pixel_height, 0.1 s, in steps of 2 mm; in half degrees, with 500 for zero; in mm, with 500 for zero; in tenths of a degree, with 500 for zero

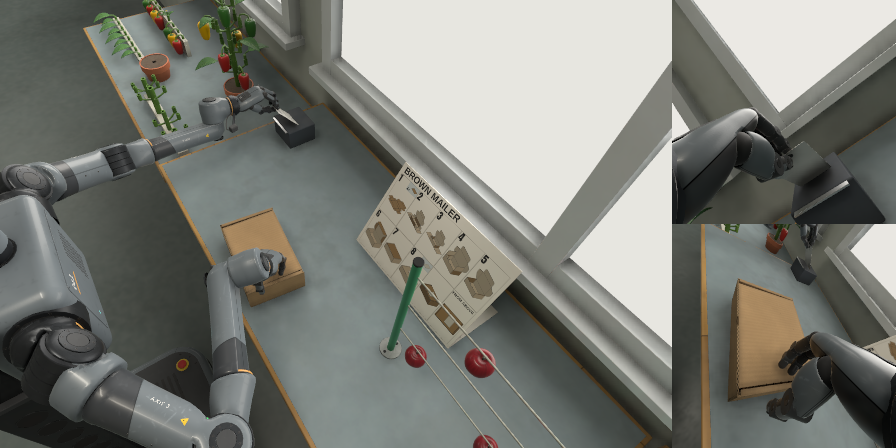R -170 989 559, -2 99 -10, 21 11 97, 49, tips 16 14 124, 26 79 125, 6 79 124, -15 79 121. L -201 937 1213, 59 71 38, -60 71 -38, 0, tips 17 -42 123, 24 -54 124, 6 -54 124, -13 -50 120. Base. Camera 1895, 1 80 60, 100 -2 0

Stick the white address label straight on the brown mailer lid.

R265280448500500500499t501500500i500500500r500500500 L272100494500500500500t502485494i499509496m500506497r500500500 B500500500
